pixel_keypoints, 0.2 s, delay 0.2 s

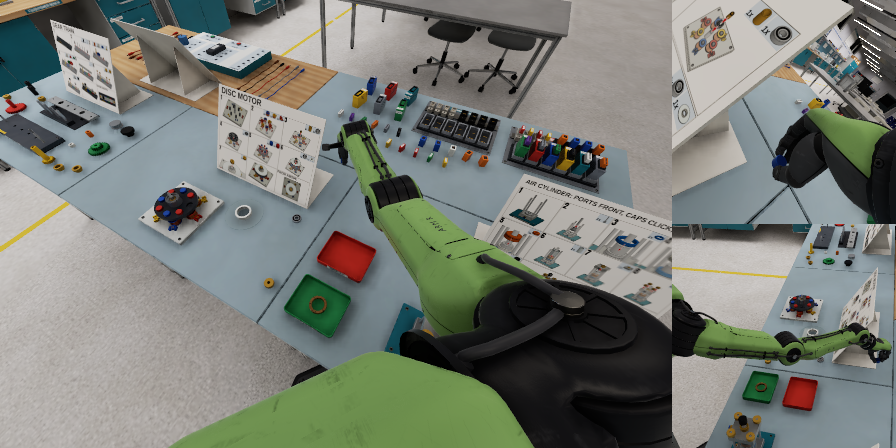R 28 -230 899, 1 48 88, -11 -87 48, 13, tips 15 31 124, 23 60 125, 6 58 125, -10 42 56. Base. Head -22 56. Camera 718, 0 -56 -83

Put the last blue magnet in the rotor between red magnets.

R508344462507392470506386463t501510497i500496499m500495498r500500500 B500500500 E499500
